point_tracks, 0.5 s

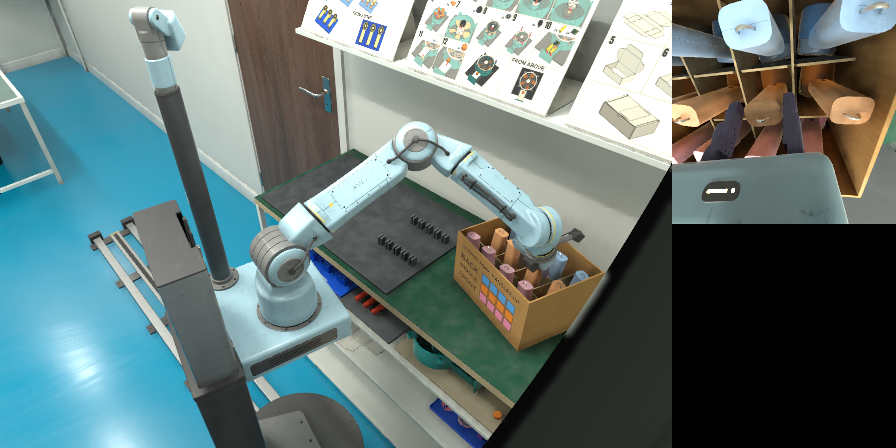R 515 117 1275, 36 57 73, 48 56 -68, 47. Base. Camera 1085, -7 -78 -63
0: (539.1, 243.8, 1.187)
1: (532.7, 261.9, 1.298)
2: (553.1, 278.8, 1.252)
base: (0.000, 0.000, 0.000)

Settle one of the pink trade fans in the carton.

0: (533.3, 226.1, 1.160)
1: (529.0, 247.3, 1.268)
2: (549.6, 263.5, 1.221)
